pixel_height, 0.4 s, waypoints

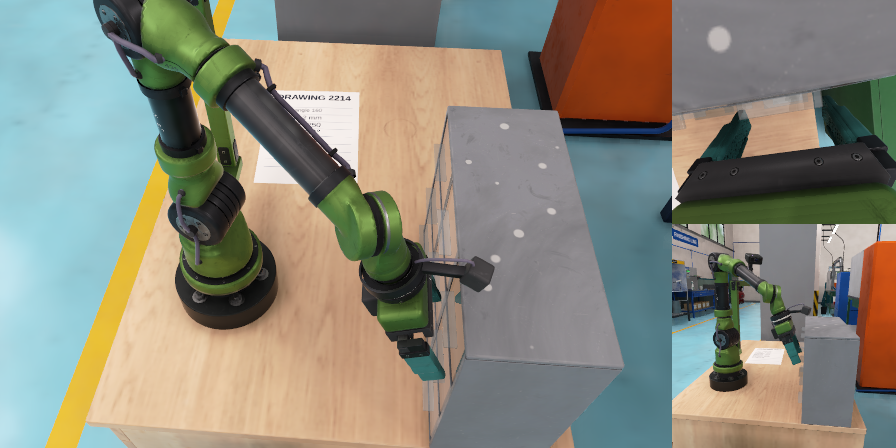R 114 619 328, 39 92 -3, -7 0 -100, 94. Camera 834, 0 78 63, 100 0 0

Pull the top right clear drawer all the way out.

R437317250501500506500
